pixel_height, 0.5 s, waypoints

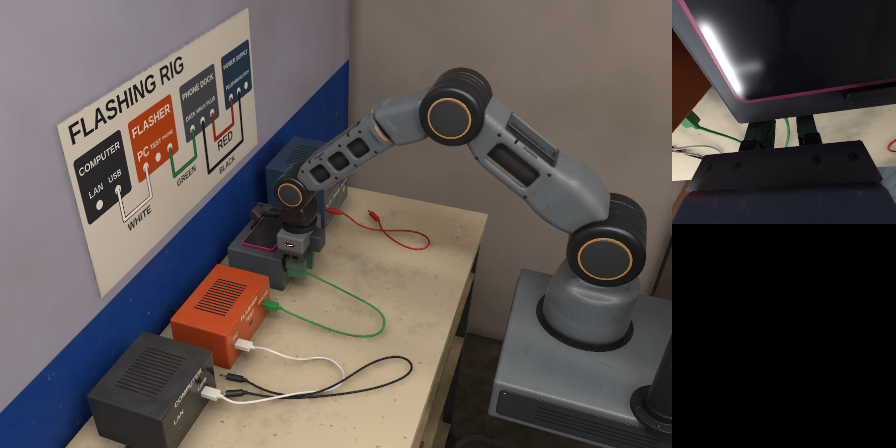R -67 820 1040, 0 100 0, 35 0 94, 26. Base. Camera 871, 0 57 82, 100 0 0

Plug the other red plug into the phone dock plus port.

R312252076499500501500 B500500500
